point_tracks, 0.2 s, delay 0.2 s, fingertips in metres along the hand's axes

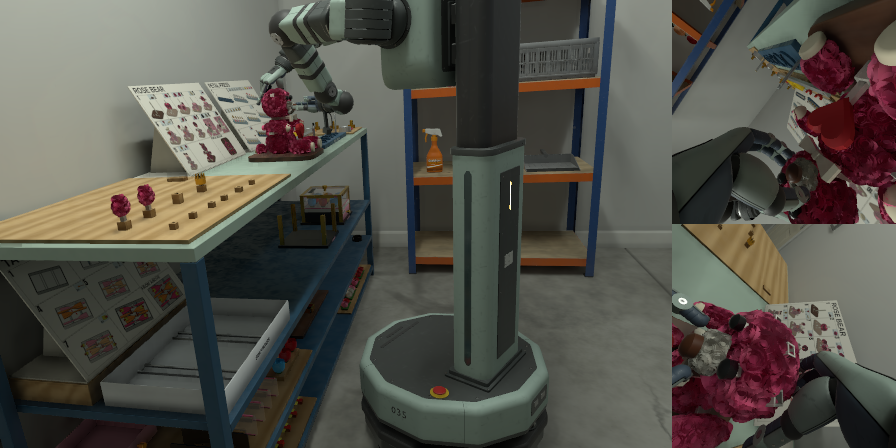R -220 -417 1681, -8 89 46, -80 22 -57, 60, tips 12 -10 103, 13 89 104, 5 37 63, -8 34 55. L -129 -386 1631, -97 -1 24, -23 30 -93, 37, tips 12 -15 104, 20 -64 105, 5 -64 105, -8 -34 51. Base. Camera 1026, -7 -96 -28
0: (271.1, 64.0, 1.627)
1: (280.4, 99.5, 1.704)
2: (259.9, 101.4, 1.659)
3 thumb: (0.012, -0.010, 0.103)
4 index: (0.013, 0.089, 0.104)
5 middle: (0.005, 0.037, 0.063)
6 ring: (-0.008, 0.034, 0.055)
10: (331.1, 104.3, 1.603)
11: (293.2, 106.8, 1.605)
12: (298.4, 105.4, 1.657)
13 thumb: (0.012, -0.015, 0.104)
14 index: (0.020, -0.064, 0.105)
15 middle: (0.005, -0.064, 0.105)
16 ring: (-0.008, -0.034, 0.051)
base: (0.000, 0.000, 0.000)

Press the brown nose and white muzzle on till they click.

0: (271.1, 64.0, 1.627)
1: (280.5, 99.5, 1.704)
2: (259.9, 101.3, 1.659)
4 index: (0.012, 0.088, 0.104)
10: (331.5, 104.6, 1.602)
11: (293.5, 107.1, 1.604)
12: (298.8, 105.6, 1.658)
13 thumb: (0.012, -0.014, 0.104)
14 index: (0.020, -0.065, 0.105)
15 middle: (0.006, -0.064, 0.105)
16 ring: (-0.008, -0.034, 0.055)
